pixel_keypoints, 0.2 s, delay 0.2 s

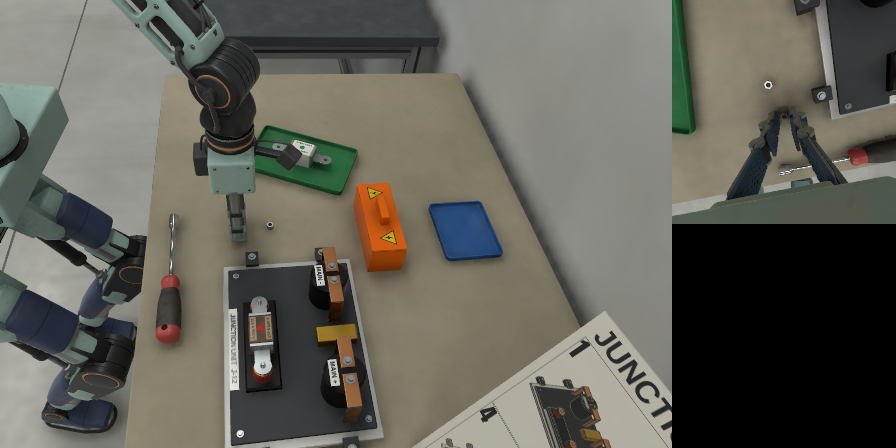R -158 0 823, -9 63 77, 14 78 -61, 17. Camera 674, 9 -63 -77

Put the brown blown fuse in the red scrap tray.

R396398460401466468400498461
